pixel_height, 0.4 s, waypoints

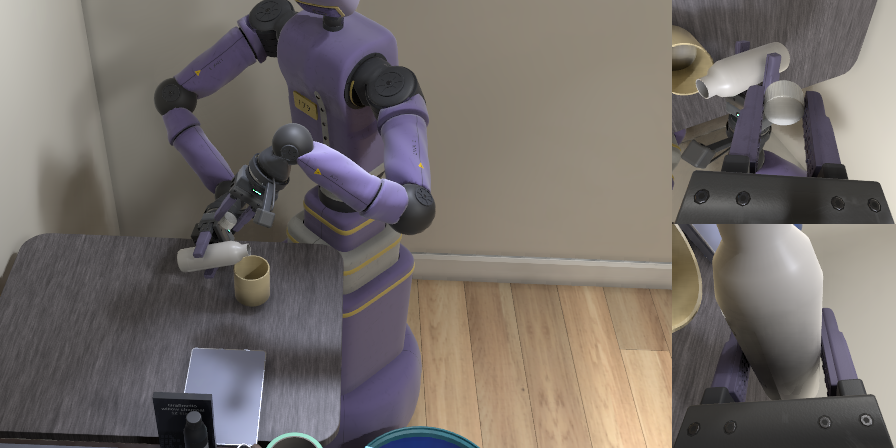R -192 1122 1143, -18 4 -98, -30 -95 2, 41. L -140 992 1114, -57 82 -7, -82 -57 7, 25. Camera 1211, 2 67 74, 100 -3 0

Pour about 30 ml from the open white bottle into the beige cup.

R204256101502500530490 L229217219500500500475
